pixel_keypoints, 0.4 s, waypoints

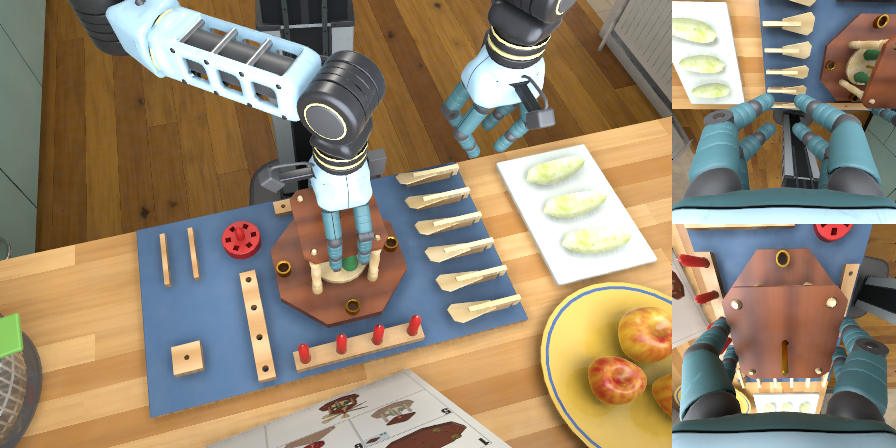R 3 -7 685, -1 51 86, -24 -84 49, 110, tips 18 -62 132, 19 64 131, -19 64 131, -19 -61 131. L 185 -113 657, 0 51 86, -97 22 -13, 20, tips 19 18 131, 19 -18 131, -19 -17 131, -19 18 131. Base. Camera 738, 0 -51 -86

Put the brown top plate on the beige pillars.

R503407501514557499490431502t500489496i500511496m500511496r500487496 L670254500627370500659360501t500500500i500500500m500500500r500500500
